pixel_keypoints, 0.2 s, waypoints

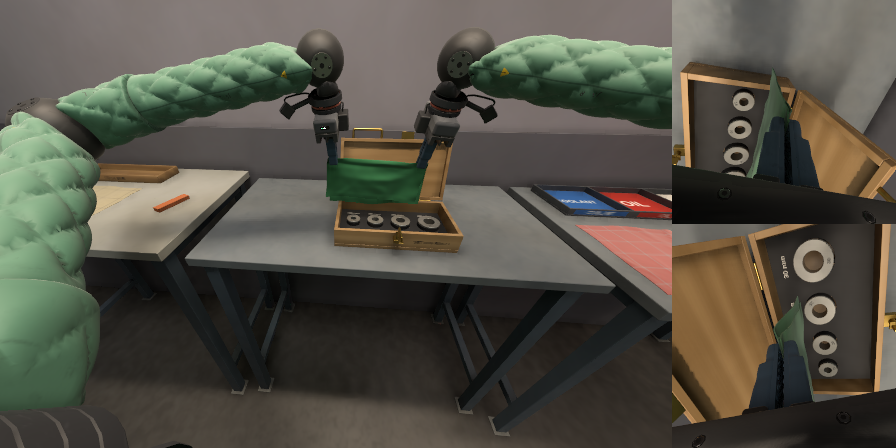R 212 -153 552, -7 65 75, -8 75 -66, 3. L -6 -166 569, 11 66 74, 8 -75 66, 3. Head 16 34. Camera 382, 0 -82 -57

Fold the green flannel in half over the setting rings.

R616334506593403506594411506 L501329504507397509506407501 E499500
